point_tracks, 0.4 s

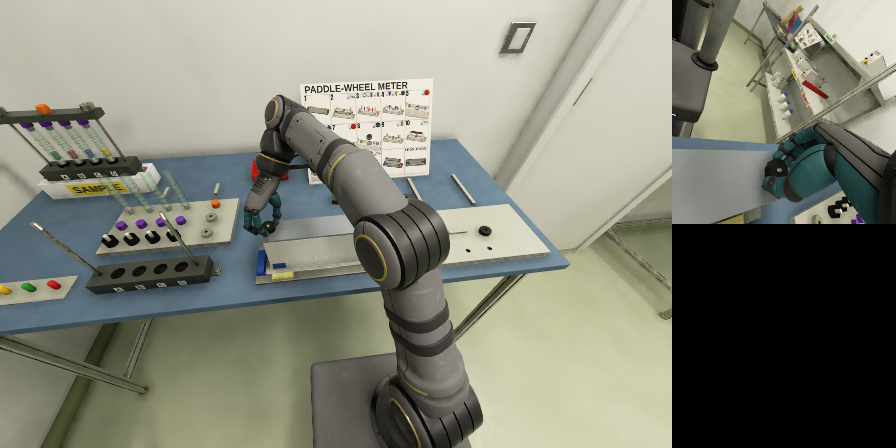R -143 4 528, 0 68 73, -60 58 -54, 22, tips 15 21 105, 21 55 105, 5 57 105. Base. Head -7 47. Camera 529, 0 -68 -73
0: (254.0, 178.9, 0.440)
1: (274.8, 219.0, 0.539)
2: (259.8, 230.8, 0.516)
3: (0.015, 0.021, 0.105)
4: (0.021, 0.055, 0.105)
5: (0.005, 0.057, 0.105)
base: (0.000, 0.000, 0.000)
head: (-0.119, 0.822)

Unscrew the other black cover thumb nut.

0: (253.2, 178.8, 0.441)
1: (278.7, 223.4, 0.532)
2: (255.4, 225.9, 0.527)
3: (0.015, 0.018, 0.105)
4: (0.021, 0.058, 0.106)
5: (0.005, 0.061, 0.105)
